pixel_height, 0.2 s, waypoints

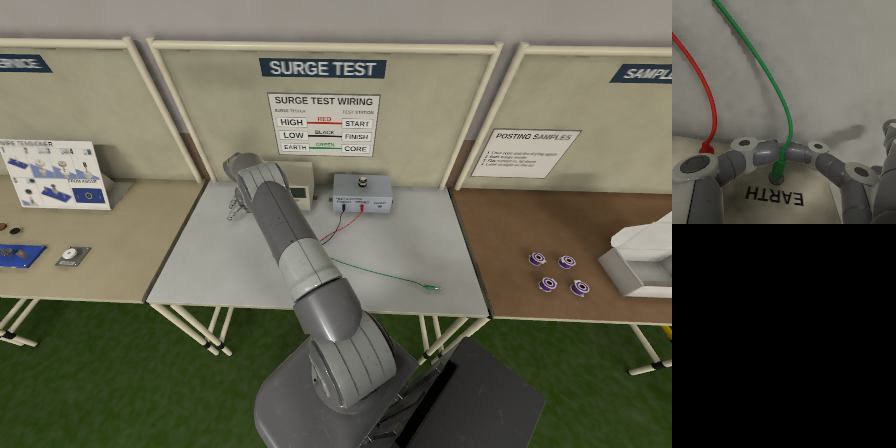R -347 860 801, -2 99 17, -99 0 -11, 2, tips 0 -16 157, 30 116 164, 0 9 160, -30 115 164. Base. Head -45 50. Camera 895, 0 76 64, 100 0 0

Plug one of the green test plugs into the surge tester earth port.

R257208037500499500498t500513494i500492505m500479487r500492505 B500500500 E500500
